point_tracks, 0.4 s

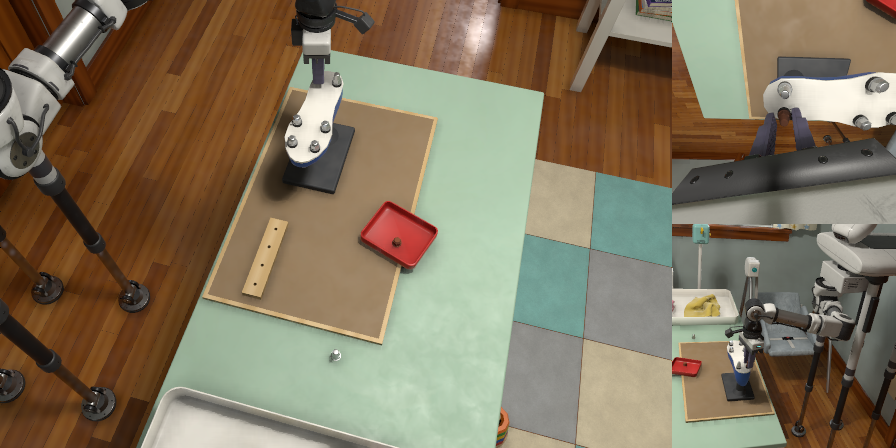R -33 -288 1185, 0 52 86, -1 86 -52, 23. Camera 1051, 0 -51 -86
0: (316.0, 20.0, 1.082)
1: (317.9, 62.3, 1.196)
2: (317.4, 78.8, 1.174)

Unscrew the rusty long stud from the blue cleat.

0: (316.0, 19.9, 1.082)
1: (317.3, 66.5, 1.190)
2: (317.9, 74.2, 1.179)
